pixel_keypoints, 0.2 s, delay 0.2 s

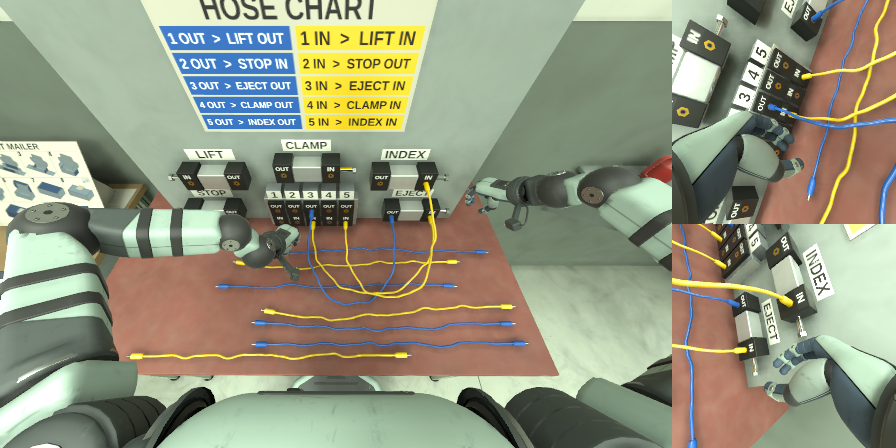R 380 -49 654, 11 44 89, -56 -71 43, 21, tips 13 23 104, 20 56 106, 5 56 105, -8 33 56. L -132 67 696, -12 47 88, -40 79 -47, 21, tips 12 -22 105, 20 -56 105, 5 -56 105, -8 -34 55. Base. Head 0 54. Camera 1545, 0 -58 -81

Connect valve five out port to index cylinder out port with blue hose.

R667458582652506559642486568t501501500i500500500m500500500r500500500 L439498539442537530445522526t500500500i500500500m500499500r500500500 B500500500
